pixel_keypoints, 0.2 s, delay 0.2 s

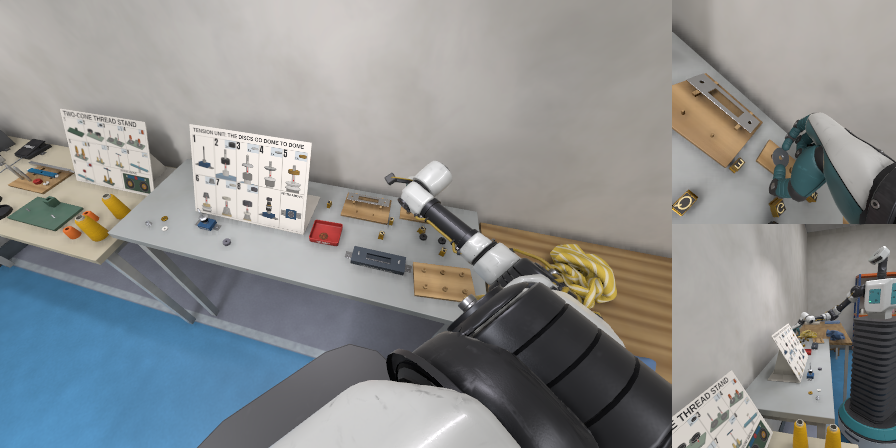R 242 -69 847, 0 64 77, 14 -76 63, 15, tips 17 22 107, 19 60 109, 7 45 63, -10 43 56, -22 41 51. Base. Head -32 50. Camera 688, 0 -64 -77

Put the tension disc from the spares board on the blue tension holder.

R572428464565476472563469462t500503498i501493497r500500500l501500500 B500500500
